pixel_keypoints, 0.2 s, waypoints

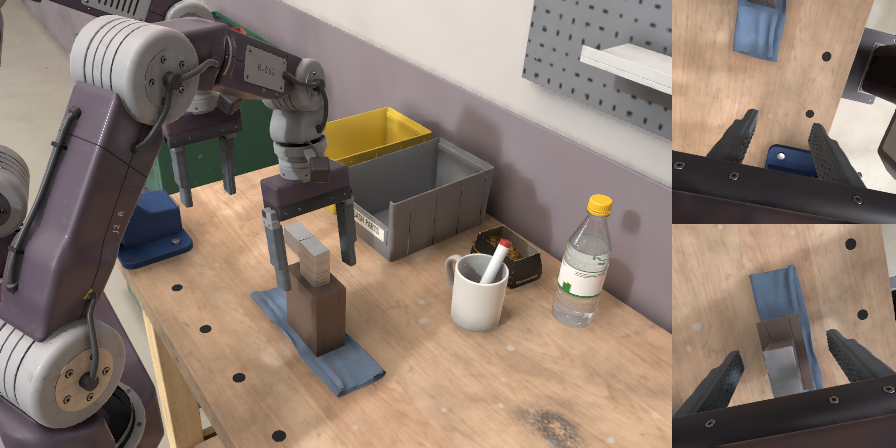R -27 62 943, 10 91 41, -84 30 -45, 96. L -196 -51 1023, 0 83 55, -85 29 -44, 59. Camera 1582, 0 -84 -55

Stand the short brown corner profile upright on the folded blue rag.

R475424474520527475448566474 L363342500
